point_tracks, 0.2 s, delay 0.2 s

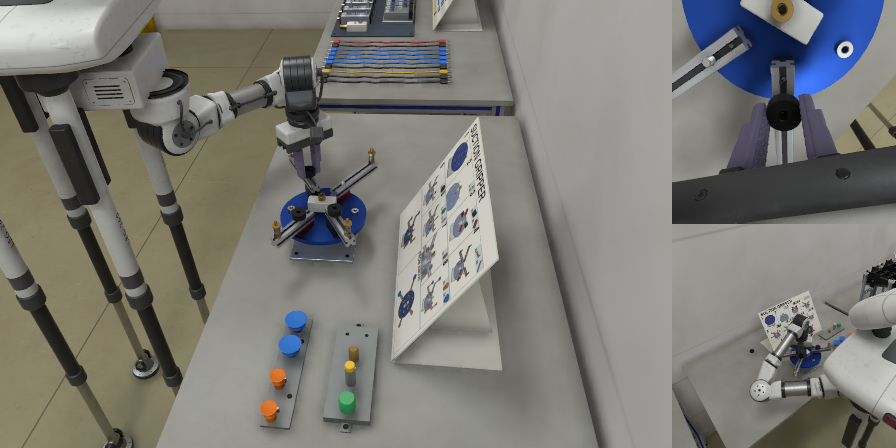R -60 -119 1207, 6 77 63, -82 40 -41, 27. Base. Camera 820, -5 -77 -63
0: (302.5, 120.1, 1.131)
1: (316.8, 165.0, 1.217)
2: (298.5, 172.7, 1.198)
base: (0.000, 0.000, 0.000)

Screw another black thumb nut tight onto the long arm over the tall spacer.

0: (302.5, 120.1, 1.131)
1: (319.8, 163.7, 1.220)
2: (295.4, 174.0, 1.194)
